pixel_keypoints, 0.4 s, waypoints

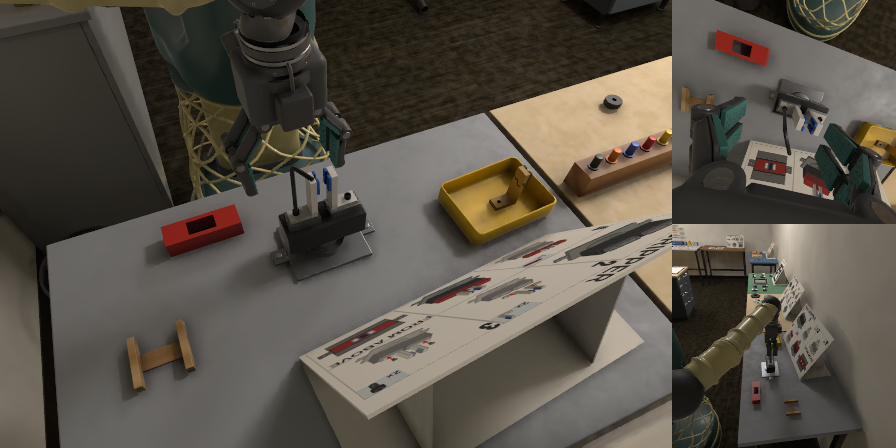R -55 -72 550, 0 58 81, 91 -33 24, 95. Camera 601, 0 -58 -81

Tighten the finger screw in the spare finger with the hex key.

R443281501419452478485368522
